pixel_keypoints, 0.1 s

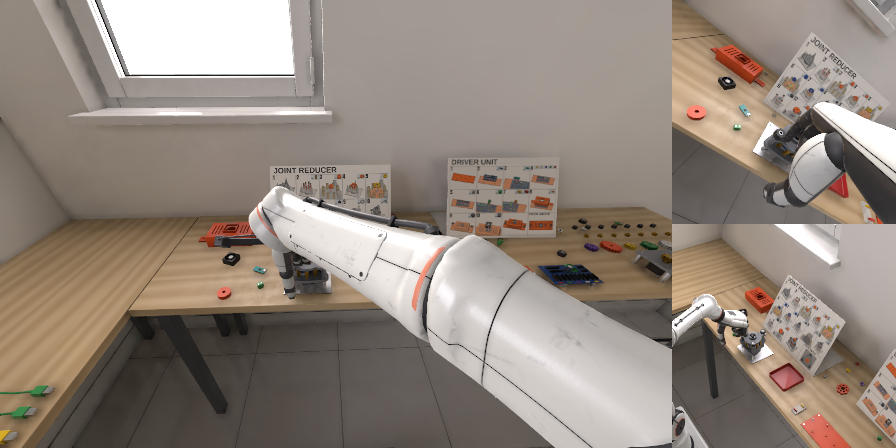R -109 131 650, -1 83 56, -3 -56 83, 59, tips 21 12 177, 21 124 178, 9 62 105, -14 57 94, -30 55 85. Base. Camera 586, 0 -83 -56

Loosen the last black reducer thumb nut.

R454516494457588499459558490t500500500i501496500m500500501r499500500l500500500 B500500500
